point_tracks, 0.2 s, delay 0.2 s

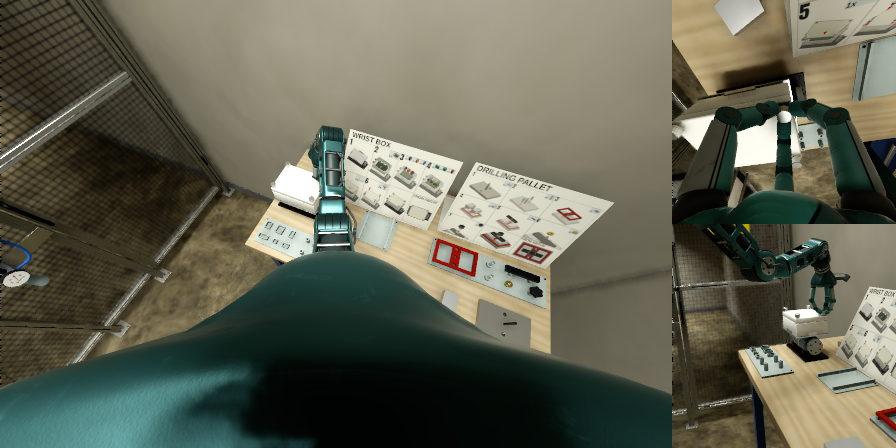R -44 -184 850, 0 46 89, 42 81 -42, 14, tips 0 -16 152, 13 8 152, -13 8 151. Base. Camera 853, 0 -45 -89
0: (321.6, 151.1, 0.743)
1: (321.5, 171.3, 0.857)
2: (325.1, 177.8, 0.843)
3: (0.000, -0.016, 0.152)
4: (0.013, 0.008, 0.152)
5: (-0.013, 0.008, 0.151)
base: (0.000, 0.000, 0.000)

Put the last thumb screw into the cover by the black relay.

0: (321.5, 150.6, 0.742)
1: (320.7, 170.8, 0.856)
2: (325.9, 177.7, 0.841)
3: (0.000, -0.019, 0.151)
4: (0.015, 0.009, 0.151)
5: (-0.015, 0.009, 0.151)
